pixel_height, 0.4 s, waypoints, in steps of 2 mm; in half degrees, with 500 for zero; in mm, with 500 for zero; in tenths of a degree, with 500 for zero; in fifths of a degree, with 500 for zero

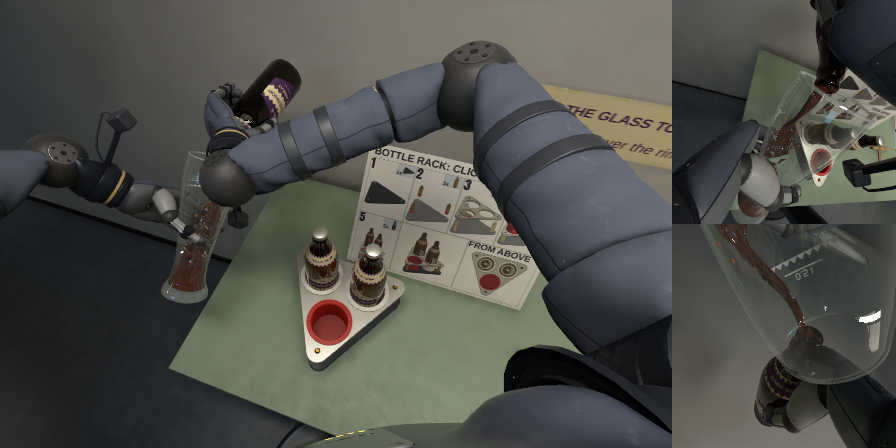R -145 366 504, 44 23 87, -89 -1 45, 61, tips 21 12 125, 20 88 127, 4 88 126, -13 83 121, -27 87 110. L -223 470 317, 72 48 -51, -8 -67 -74, 50, tips 14 -13 124, 21 -77 125, 5 -79 125, -13 -81 121, -27 -82 109. Base. Head -19 54. Camera 1599, 0 81 58, 100 0 0

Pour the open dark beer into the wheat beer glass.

R254111619503500499485t497533493i500491500m500482497r500500500l500501500 L206232565501500500485t505469494i499518497m500511498r500505499l500501500 B500500500
